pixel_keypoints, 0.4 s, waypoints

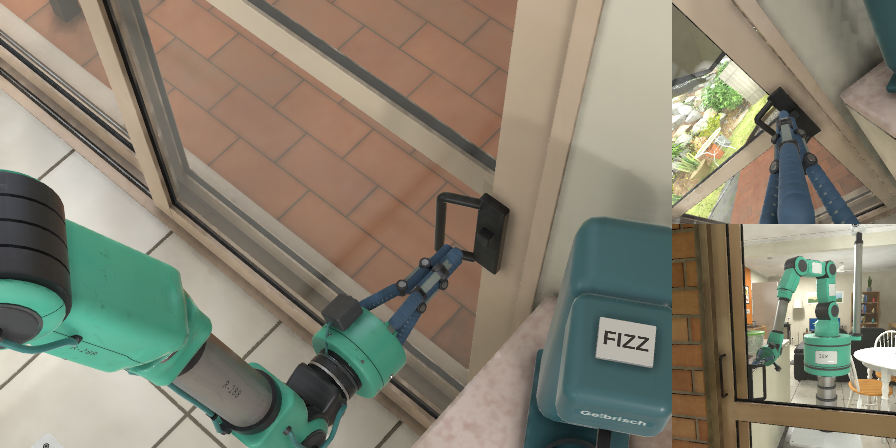R 141 42 1379, 68 -64 37, 74 56 -38, 2. Camera 2204, -5 -50 -86

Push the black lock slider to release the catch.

R550648505608542502619555503
